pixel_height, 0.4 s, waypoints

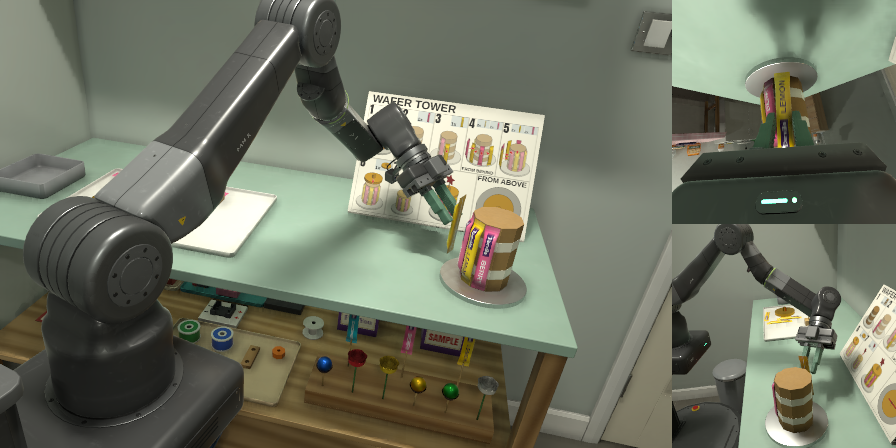R 272 448 942, 58 63 -52, 71 -7 70, 24. Base. Camera 561, 4 46 89, 100 -9 0

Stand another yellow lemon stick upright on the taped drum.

R457223099488501501495
